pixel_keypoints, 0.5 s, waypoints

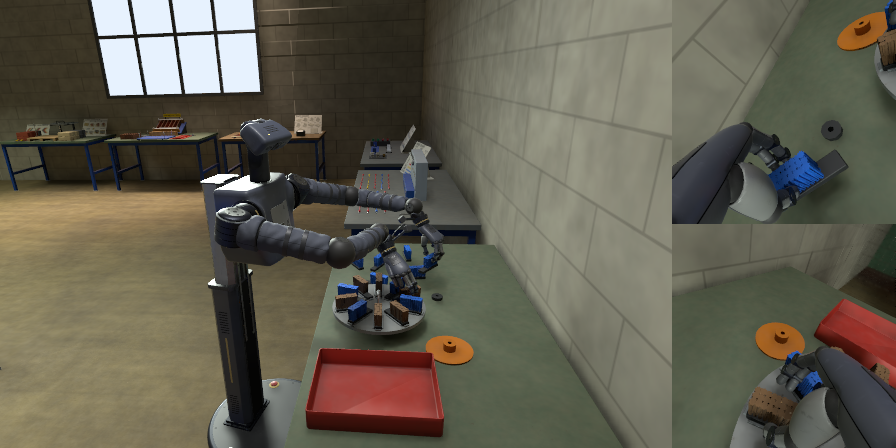R 266 224 1520, 39 84 38, 20 32 -93, 46, tips 15 16 124, 24 77 125, 6 77 126, -10 41 65, -21 39 60. L 388 139 1738, 3 94 33, -68 -22 70, 17, tips 15 -31 124, 24 -63 125, 4 -63 125, -10 -42 56, -22 -42 51. Base. Camera 1645, -3 -94 -33

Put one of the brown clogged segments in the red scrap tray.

R562557503569593500575603507t500501500i500499500m500499500r500500499l500501499 L594508500590548497595550503t503466484i496519492m500518492r500500500l501500500 B500500500
